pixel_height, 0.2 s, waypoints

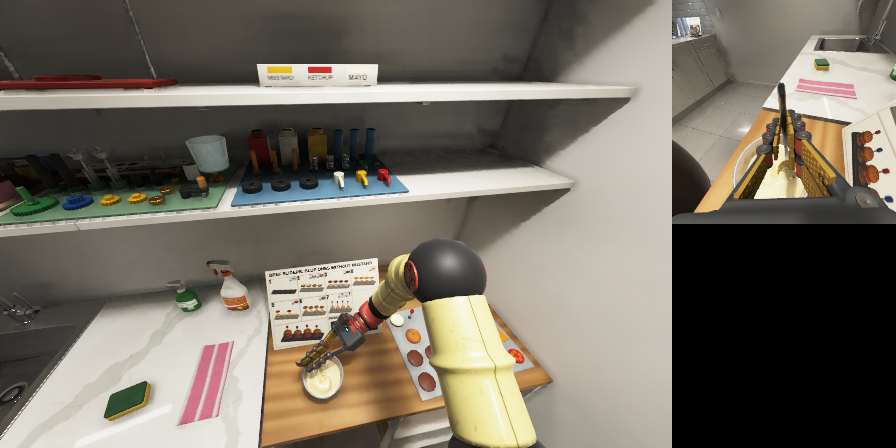R -77 737 316, -80 42 -43, -47 1 88, 9. Base. Camera 866, 0 57 82, 100 0 0

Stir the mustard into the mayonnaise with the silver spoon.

R301371130501501500491 B500500500
